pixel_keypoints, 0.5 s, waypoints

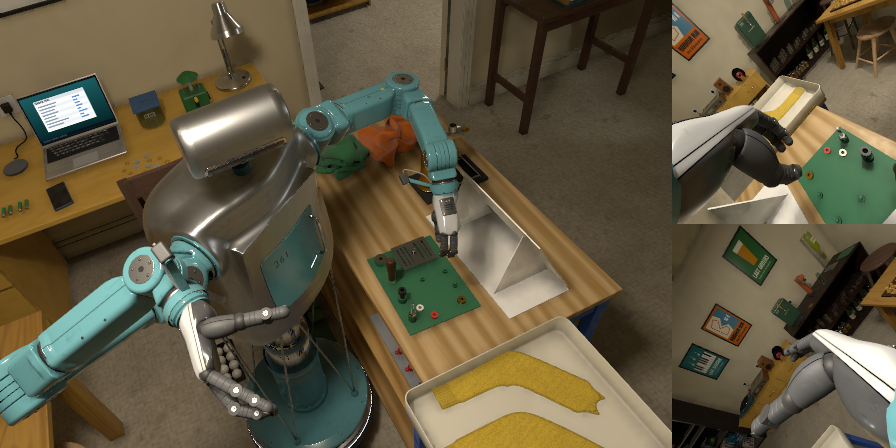R -78 167 653, 98 4 -19, -12 90 -41, 96, tips 15 -12 123, 21 106 124, 4 106 125. L 260 51 1287, 7 67 74, -20 -72 67, 30, tips 15 -24 124, 24 -69 125, 7 -69 126. Base. Camera 1223, -11 -67 -73

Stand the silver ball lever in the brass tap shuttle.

R347686500444631500428771500 L581546509578580508583603508t500500499i500500500m500500500 B500500500
